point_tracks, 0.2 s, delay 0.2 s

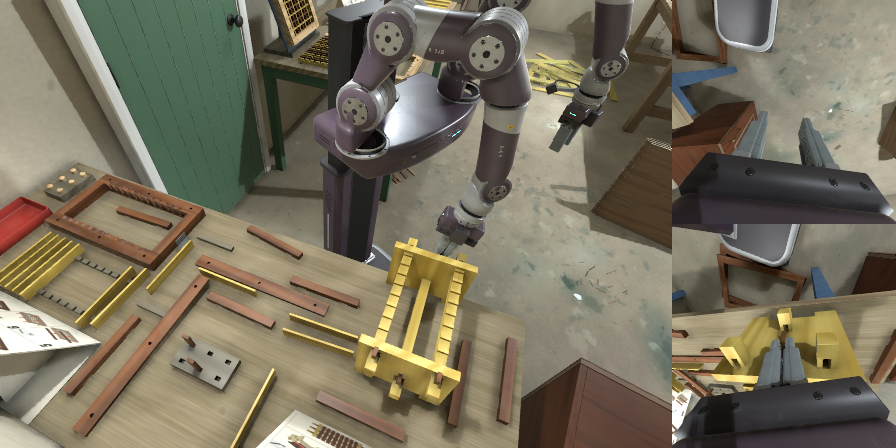R 262 75 869, -28 72 64, 90 43 -8, 7. L 633 -228 977, -2 66 75, 77 -47 43, 44. Base. Camera 845, 2 -66 -75
0: (464.4, 218.0, 0.792)
1: (434.6, 250.5, 0.870)
2: (444.6, 255.2, 0.867)
10: (583.6, 102.6, 0.887)
11: (565.4, 137.8, 0.991)
12: (554.2, 146.1, 0.963)
base: (0.000, 0.000, 0.000)

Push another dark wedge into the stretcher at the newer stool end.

0: (463.9, 218.9, 0.795)
1: (435.5, 251.8, 0.872)
2: (442.9, 255.3, 0.870)
10: (583.7, 102.7, 0.887)
11: (565.4, 137.9, 0.991)
12: (554.2, 146.2, 0.963)
